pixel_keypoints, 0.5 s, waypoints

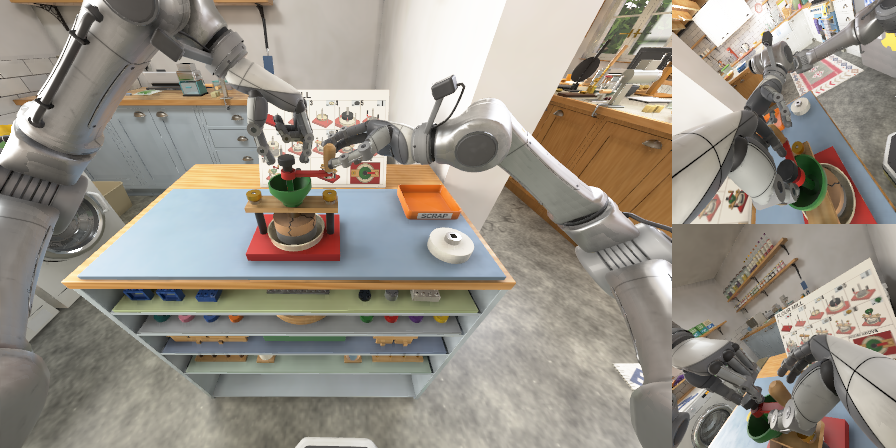R -6 -132 419, -93 34 12, -14 -63 76, 48, tips 13 18 134, 26 83 135, 6 82 136, -11 44 72. L -89 -123 407, 0 77 64, -99 10 -12, 26, tips 14 -21 134, 16 -80 135, 7 -47 80, -11 -44 71. Camera 385, 0 -77 -63

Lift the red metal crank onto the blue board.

R557356500497402517495387485t502507500i500490500m500490500r500500500 L439282500438399501461397499t499500500i500500500m500500500r500500499
